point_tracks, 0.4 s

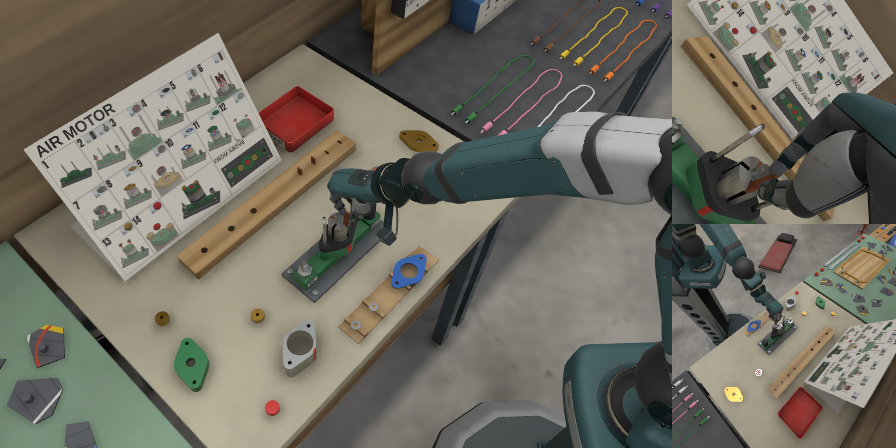R 20 -22 1015, -5 45 89, -82 -52 22, 1, tips 16 35 124, 16 56 126, 6 45 65. Base. Camera 964, 0 -58 -82
0: (350.9, 175.6, 0.908)
1: (351.0, 213.7, 1.013)
2: (341.3, 207.6, 1.017)
3: (0.016, 0.035, 0.124)
4: (0.016, 0.056, 0.126)
5: (0.006, 0.045, 0.065)
base: (0.000, 0.000, 0.000)

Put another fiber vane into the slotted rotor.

0: (349.7, 177.0, 0.911)
1: (349.7, 214.8, 1.016)
2: (340.2, 208.9, 1.020)
3: (0.017, 0.039, 0.124)
4: (0.017, 0.051, 0.125)
5: (0.006, 0.044, 0.067)
